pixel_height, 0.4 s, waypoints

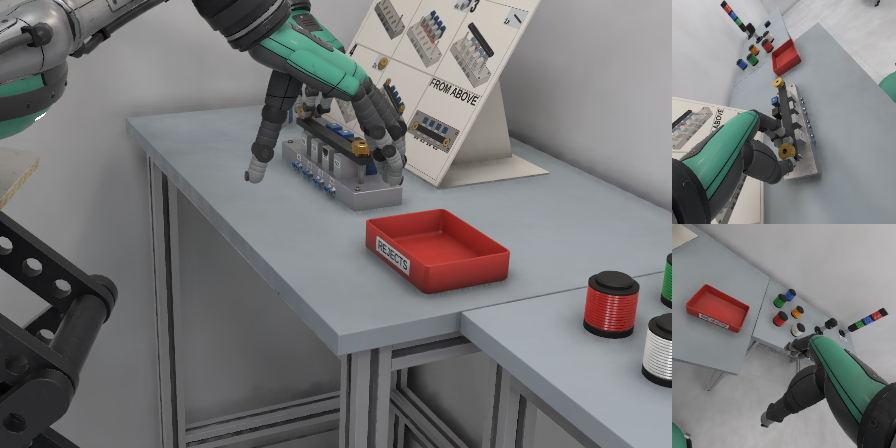R -6 279 851, 0 100 0, 98 0 18, 96, tips 15 -12 123, 21 106 124, 4 106 125, -13 107 122, -28 104 102. L -37 381 1446, 0 100 0, -62 0 79, 19, tips 15 -31 124, 25 -63 125, 6 -66 125, -10 -42 56, -22 -41 51. Camera 466, 1 36 93, 100 -2 0

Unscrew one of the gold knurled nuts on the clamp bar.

R322167187 L305105086501447501485t505462481i495520492m499518492r500499500l500500500
